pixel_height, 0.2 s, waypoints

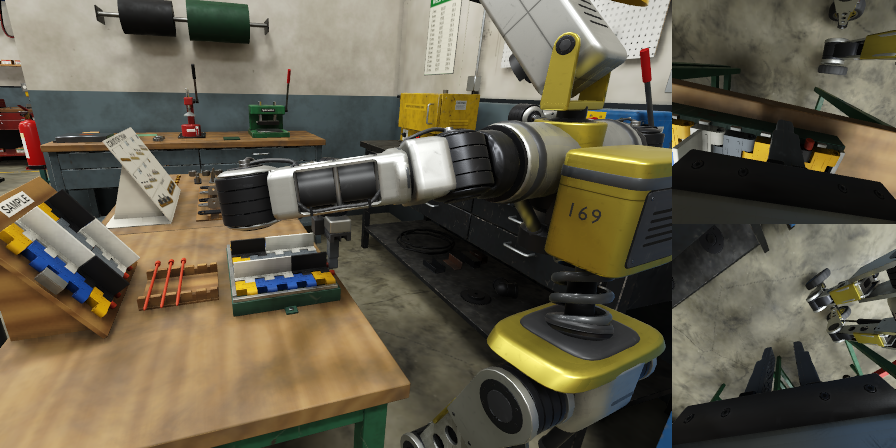R 466 259 941, 0 100 0, 2 0 -100, 28. L -1 370 766, 1 100 0, 31 0 -95, 0. Base. Camera 412, 1 34 94, 100 -2 0

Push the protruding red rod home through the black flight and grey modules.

R509198153500500500500 L332261042499500501500 B500500500
